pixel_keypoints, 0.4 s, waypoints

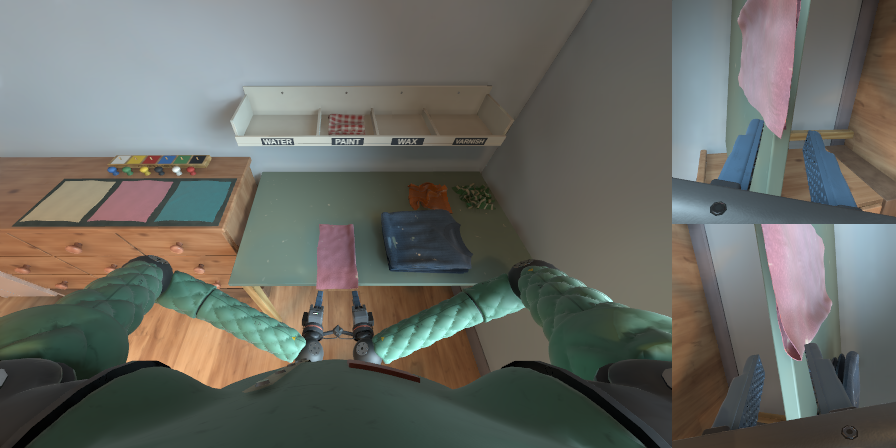R 73 282 851, -11 -54 83, -9 -83 -55, 36. L -61 282 853, 10 -54 84, -10 83 55, 36. Base. Head 0 52. Camera 1621, 0 -61 -79

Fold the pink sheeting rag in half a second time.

R524653518518616513518603510 L477654516483616512483604509 B500500500
